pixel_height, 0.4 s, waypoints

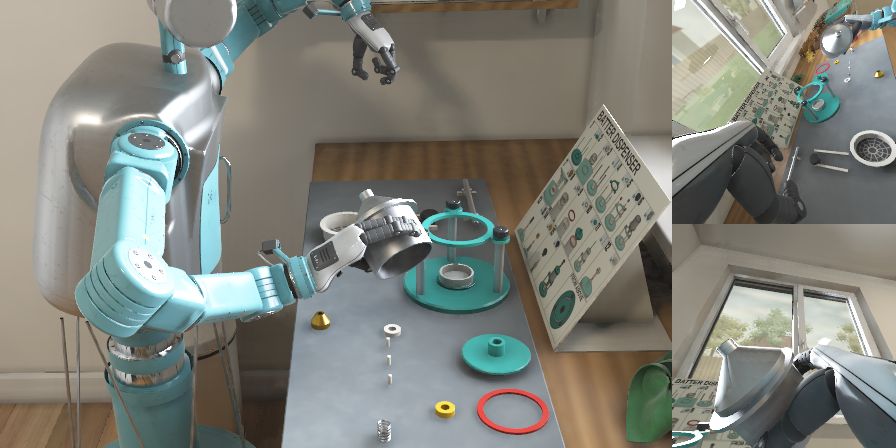R 69 668 1262, 84 26 47, 46 -81 -37, 95, tips 14 -14 122, 21 96 125, 4 97 125. L 60 592 1808, -1 100 0, -74 -1 67, 20, tips 17 -23 106, 17 -71 108, 6 -44 74. Base. Camera 865, -1 45 89, 100 3 0

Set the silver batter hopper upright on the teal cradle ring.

R401214238463512467484t502528505i499481502m501485499 L374083273500500500501t500501500i500500501m500500500 B500500500
